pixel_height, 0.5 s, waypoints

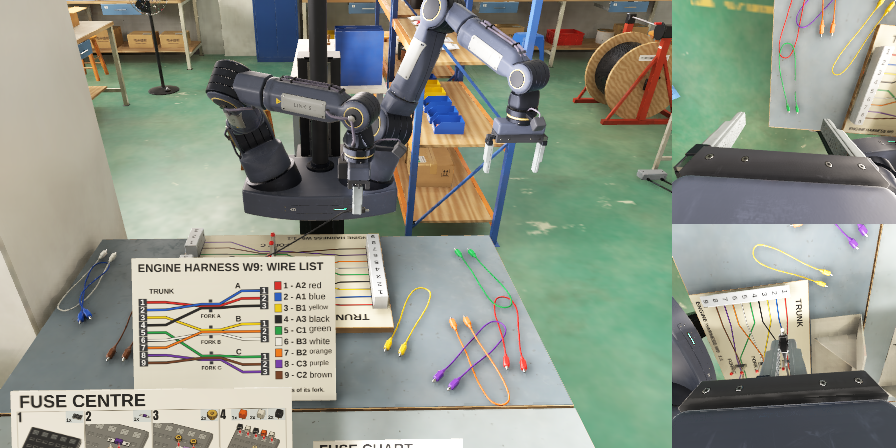R 47 575 1013, -1 100 0, -1 0 -100, 12. L 431 543 1152, 0 100 0, -100 0 -2, 110. Base. Camera 878, 0 52 85, 100 0 0

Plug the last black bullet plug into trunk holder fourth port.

R388265137500500499488 L510166335 B500500500
